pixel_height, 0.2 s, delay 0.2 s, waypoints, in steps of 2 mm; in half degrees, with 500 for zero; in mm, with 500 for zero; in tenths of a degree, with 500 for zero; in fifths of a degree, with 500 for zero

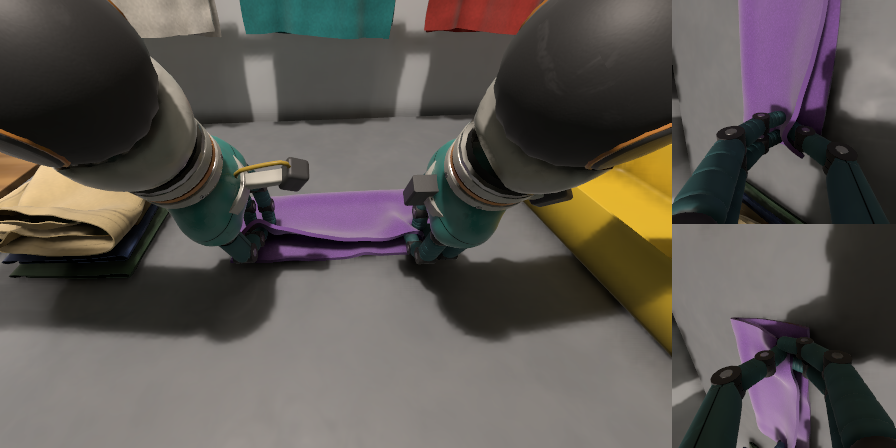R 102 231 250, -2 85 53, 4 53 -85, 0, tips 0 -6 144, 12 1 144, -12 9 146. L -93 228 250, 9 84 53, 7 53 -85, 0, tips 0 9 146, 12 -6 148, -12 -6 147. Base. Head -5 42. Camera 1040, 0 67 74, 100 0 0

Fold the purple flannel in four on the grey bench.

R420225406499500500503t500493501i500511502m500504500 L256224407499500500500t500501499i500497499m500497499 B500500500
